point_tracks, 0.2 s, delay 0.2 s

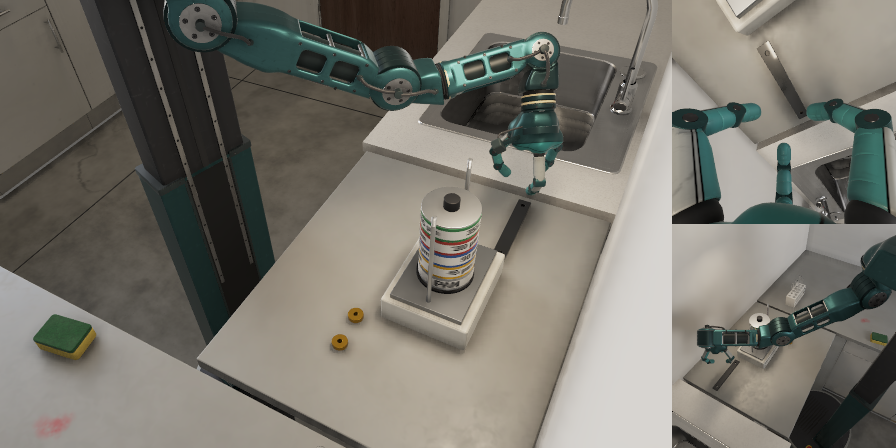R 374 -90 1159, 7 71 70, -1 -70 71, 59, tips 0 -38 144, 33 19 144, -33 19 144. Base. Camera 932, -7 -71 -71
0: (535.2, 127.4, 1.074)
1: (529.5, 190.6, 1.131)
2: (519.9, 164.6, 1.187)
3: (0.000, -0.038, 0.144)
4: (0.033, 0.019, 0.144)
5: (-0.033, 0.019, 0.144)
base: (0.000, 0.000, 0.000)

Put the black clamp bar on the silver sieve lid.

0: (532.6, 137.1, 1.091)
1: (527.2, 198.9, 1.148)
2: (517.8, 173.0, 1.203)
5: (-0.032, 0.019, 0.144)
